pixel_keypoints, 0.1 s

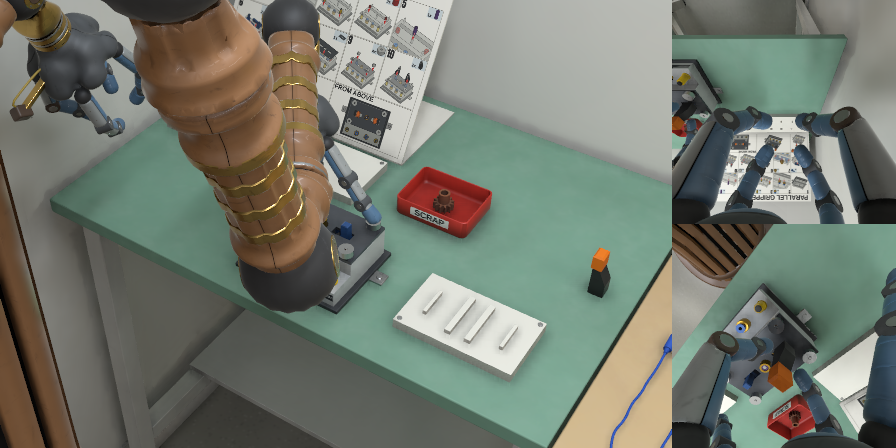R -63 -54 1567, -1 75 66, 56 -54 63, 48, tips 0 -34 179, 146 0 157, 0 33 178, -141 0 162. L -336 -182 1542, 26 41 87, -94 33 12, 50, tips 0 35 179, 35 0 179, 0 -35 179, -34 0 179. Base. Camera 1102, 0 -75 -66

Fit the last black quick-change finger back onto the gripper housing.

R457341495444456494472418496t500500500i500500500m500501500r497500497 L239253500257330500297308500t500500499i500500500m500500500r500500500 B500500500
